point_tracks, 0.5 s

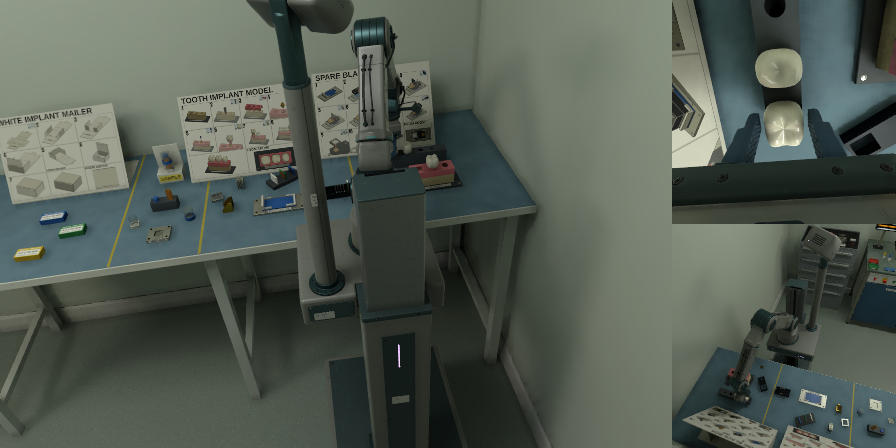R 190 -259 1812, 10 77 63, 12 62 -77, 49. Base. Camera 1032, -10 -77 -63
0: (389.3, 116.3, 1.736)
1: (388.5, 142.6, 1.838)
2: (392.6, 152.8, 1.785)
base: (0.000, 0.000, 0.000)

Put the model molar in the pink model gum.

0: (389.2, 112.5, 1.727)
1: (388.9, 140.6, 1.822)
2: (391.8, 147.7, 1.785)
